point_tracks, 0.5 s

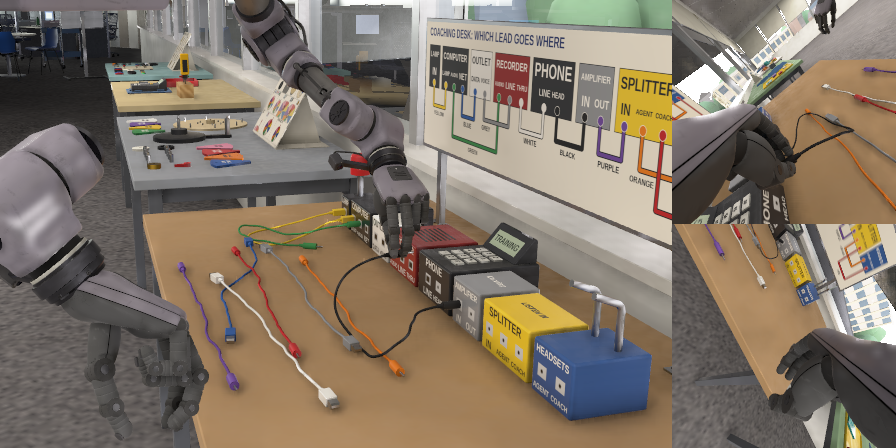R -169 175 752, 13 99 -9, 84 -6 54, 29, tips 15 25 124, 22 69 125, 5 69 126, -11 40 67, -27 38 59. L 95 39 1338, 7 100 4, -24 -2 97, 6, tips 15 -35 124, 21 -57 125, 5 -57 125, -12 -43 55, -28 -40 51. Base. Camera 1291, 0 -97 -26
0: (133.1, 284.5, 0.763)
1: (120.2, 422.3, 0.739)
2: (172.8, 412.3, 0.765)
3: (0.015, 0.025, 0.124)
4: (0.022, 0.069, 0.125)
5: (0.005, 0.069, 0.126)
6: (-0.011, 0.040, 0.067)
7: (-0.027, 0.038, 0.059)
10: (389.5, 172.7, 1.333)
11: (392.0, 247.2, 1.351)
12: (397.1, 248.1, 1.325)
13: (0.015, -0.035, 0.124)
14: (0.021, -0.057, 0.125)
15: (0.005, -0.057, 0.125)
16: (-0.012, -0.043, 0.055)
17: (-0.028, -0.040, 0.051)
base: (0.000, 0.000, 0.000)

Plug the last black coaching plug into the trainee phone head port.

0: (132.6, 284.6, 0.763)
1: (119.9, 422.3, 0.739)
2: (172.2, 412.4, 0.765)
3: (0.015, 0.024, 0.124)
10: (393.2, 205.4, 1.348)
11: (400.2, 278.3, 1.365)
12: (403.8, 279.4, 1.345)
13: (0.018, -0.058, 0.115)
14: (0.020, -0.046, 0.121)
15: (0.005, -0.046, 0.119)
17: (-0.027, -0.039, 0.051)
